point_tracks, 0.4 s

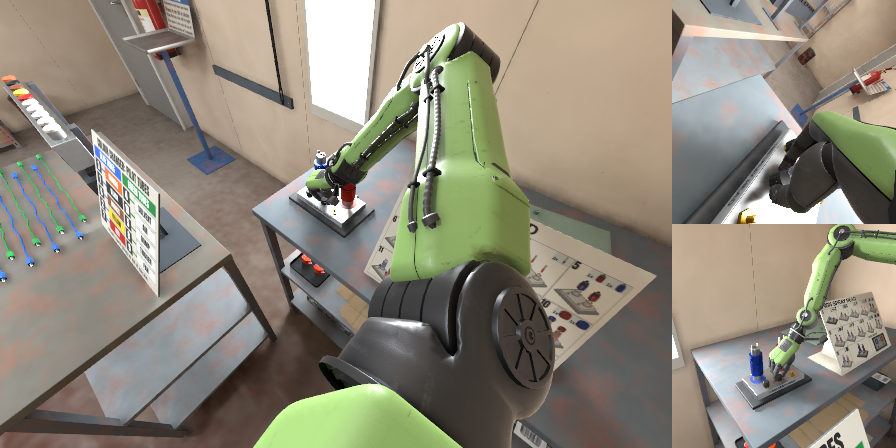R -39 -75 808, 13 45 88, -85 -40 33, 7, tips 15 31 124, 15 62 125, 6 44 65, -10 42 58. Base. Head -52 50. Camera 1464, 0 -64 -77
0: (314.8, 175.0, 0.702)
1: (326.3, 200.5, 0.804)
2: (318.9, 197.2, 0.813)
3: (0.015, 0.031, 0.124)
4: (0.015, 0.062, 0.125)
5: (0.006, 0.044, 0.065)
6: (-0.010, 0.042, 0.058)
base: (0.000, 0.000, 0.000)
head: (-0.909, 0.873)

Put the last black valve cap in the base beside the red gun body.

0: (313.9, 161.6, 0.669)
1: (324.7, 189.5, 0.771)
2: (319.1, 187.1, 0.778)
3: (0.016, 0.040, 0.122)
4: (0.016, 0.055, 0.123)
5: (0.006, 0.045, 0.064)
6: (-0.010, 0.043, 0.056)
